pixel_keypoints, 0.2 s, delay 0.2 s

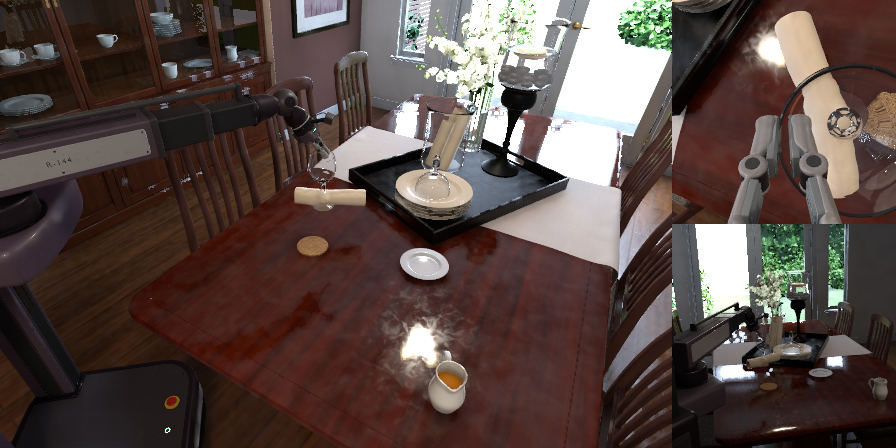R -31 -214 1231, 57 61 55, -24 76 -60, 5. Camera 819, 1 -81 -58

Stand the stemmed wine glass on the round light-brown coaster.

R452362454480405454478410458
